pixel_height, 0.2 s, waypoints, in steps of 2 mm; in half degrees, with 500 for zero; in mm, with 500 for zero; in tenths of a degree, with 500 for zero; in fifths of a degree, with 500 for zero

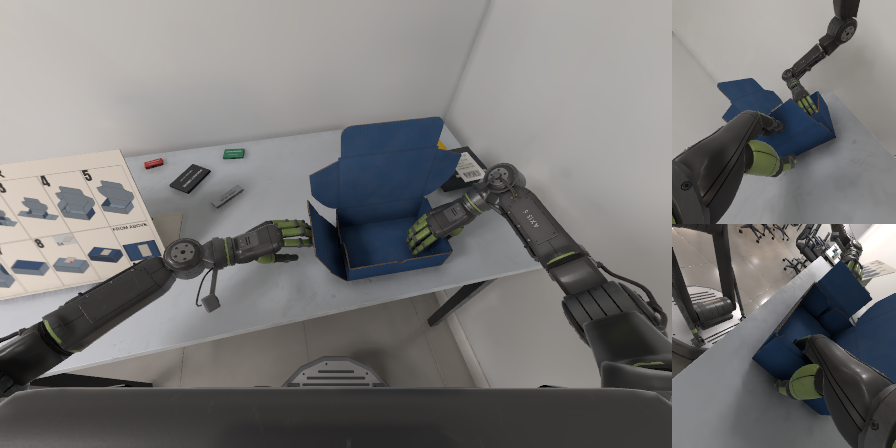R 266 600 354, -2 100 2, -96 -1 -30, 55, tips 16 39 125, 23 109 123, 6 108 126, -15 109 121, -29 105 102. L -93 534 290, 57 79 23, -73 62 -29, 49, tips 19 -37 125, 22 -101 126, 7 -101 127, -13 -107 122, -28 -104 102. Base. Head 0 55. Camera 1417, 0 82 57, 100 0 0

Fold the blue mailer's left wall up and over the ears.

R433246402499500495499t500501500i500500500m500499499r499500500l500500500 L301247448499504503503t500500500i499493498m500499500r500500500l500500500 B500500500
